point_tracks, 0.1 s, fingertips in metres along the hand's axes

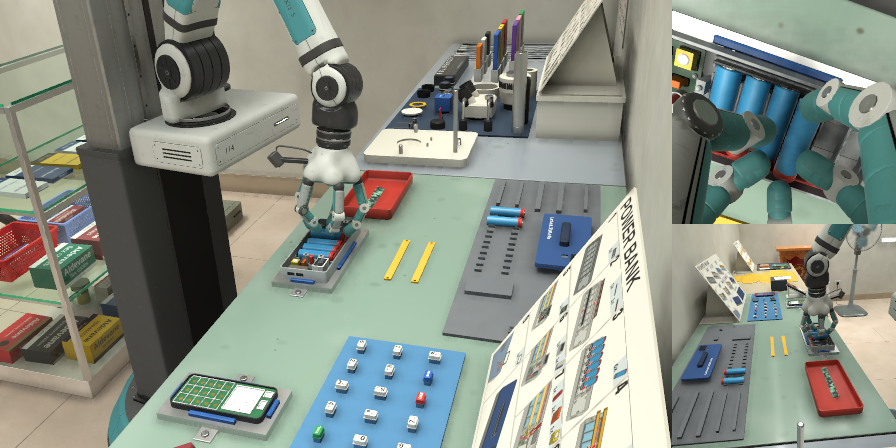R -15 4 1204, -7 93 36, 82 -16 56, 33, tips 0 -22 143, 32 -15 147, 9 13 140, -24 27 147, -16 -5 140. Base. Camera 1343, -7 -90 -44
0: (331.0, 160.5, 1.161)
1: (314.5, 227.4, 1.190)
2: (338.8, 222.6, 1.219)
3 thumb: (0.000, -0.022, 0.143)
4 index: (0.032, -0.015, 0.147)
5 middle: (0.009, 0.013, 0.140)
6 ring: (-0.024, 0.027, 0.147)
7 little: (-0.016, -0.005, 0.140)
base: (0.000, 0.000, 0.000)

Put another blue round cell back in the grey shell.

0: (324.8, 162.4, 1.168)
1: (317.0, 229.3, 1.198)
2: (334.6, 225.0, 1.219)
3 thumb: (0.000, -0.021, 0.143)
4 index: (0.018, -0.006, 0.140)
5 middle: (0.010, 0.013, 0.140)
6 ring: (-0.012, 0.016, 0.141)
